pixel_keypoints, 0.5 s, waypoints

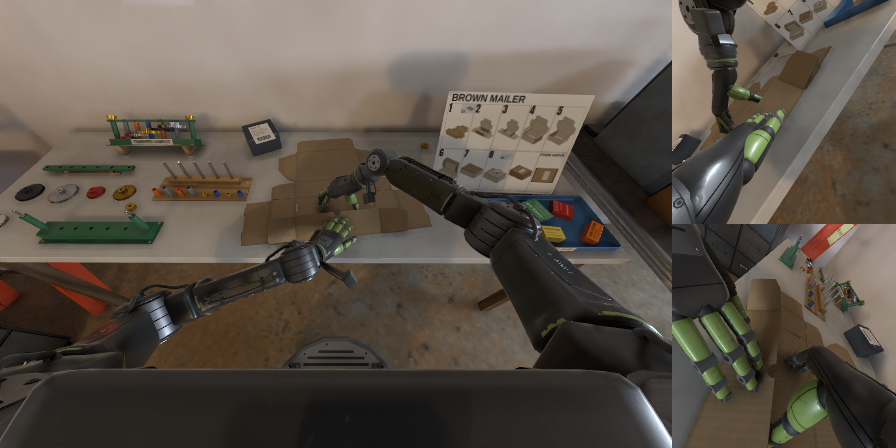R 13 -47 737, 1 57 82, -98 -15 12, 96, tips 15 -12 123, 21 106 124, 4 107 125, -13 107 122, -28 104 102. L -7 93 663, 4 48 87, -42 80 -42, 33, tips 56 -104 74, 27 -143 97, 3 -160 93, -18 -149 89, -39 -120 88. Base. Head 0 55. Camera 1298, 0 -58 -82

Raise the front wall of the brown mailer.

R503431493522476490487469494t499500500i500500500m503489502r500500500 L494519525493557516498542511t500501500i500500500m501518520r497508511l499498497 B500499500 E500500
